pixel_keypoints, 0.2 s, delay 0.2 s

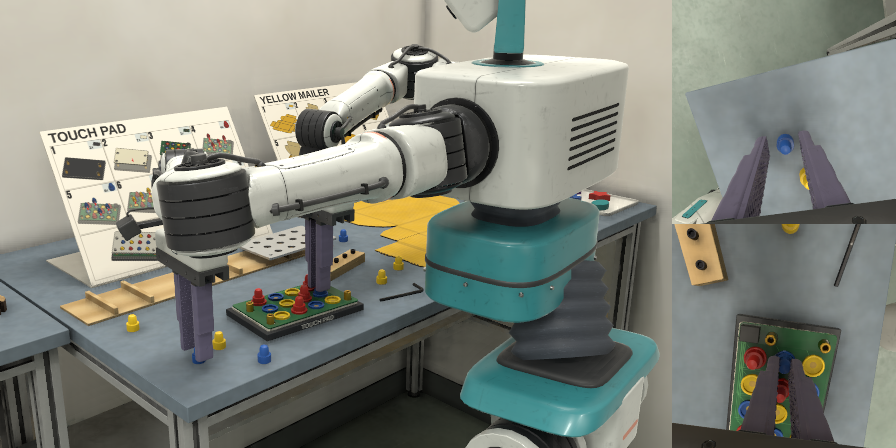R -29 96 1301, -1 95 31, 61 25 -75, 12. L -202 176 1116, 0 95 31, -62 -24 75, 34. Base. Camera 1354, 0 -95 -30

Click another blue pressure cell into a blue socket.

R483482499480581496487587503 L356564500357676490365684510 B500500500
